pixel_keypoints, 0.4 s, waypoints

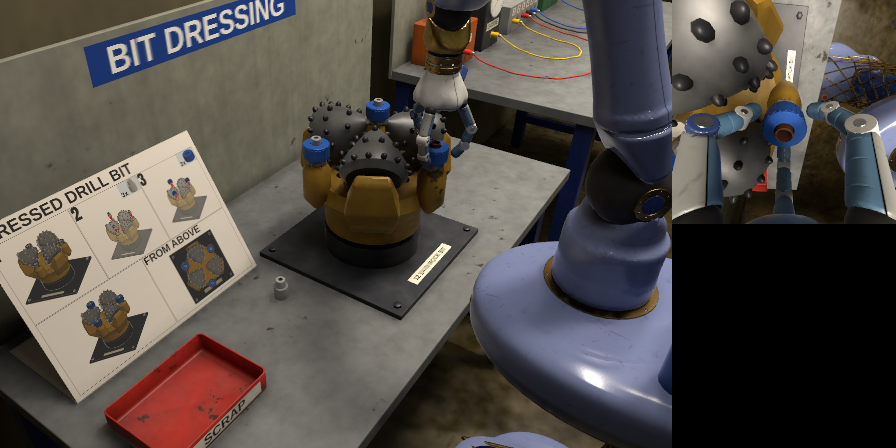R 177 -134 1071, 0 83 56, 49 49 -72, 58, tips 0 -37 146, 32 19 146, -32 19 146. Base. Camera 758, 0 -83 -56

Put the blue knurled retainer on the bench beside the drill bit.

R604293500585376498609400502t500504500i496498500m504498500 B500500500
